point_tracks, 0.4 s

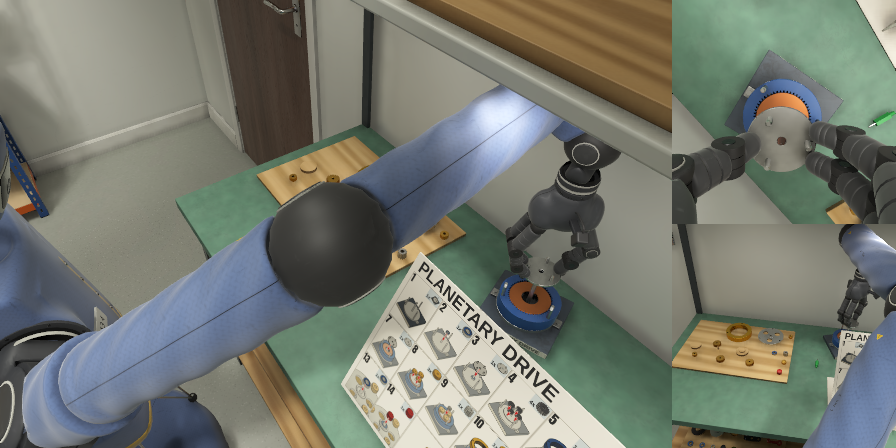R 367 71 891, 2 71 71, -99 -8 11, 41, tips 0 -32 176, 15 32 178, -15 31 178. Base. Camera 844, -2 -71 -71
0: (562.2, 214.3, 0.806)
1: (559.9, 264.4, 0.887)
2: (524.2, 261.5, 0.894)
3: (0.000, -0.032, 0.176)
4: (0.015, 0.032, 0.178)
5: (-0.015, 0.031, 0.178)
base: (0.000, 0.000, 0.000)

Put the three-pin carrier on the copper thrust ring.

0: (560.0, 215.8, 0.810)
1: (554.1, 264.9, 0.893)
2: (527.1, 263.0, 0.898)
3: (0.000, -0.014, 0.170)
4: (0.015, 0.017, 0.174)
5: (-0.015, 0.017, 0.174)
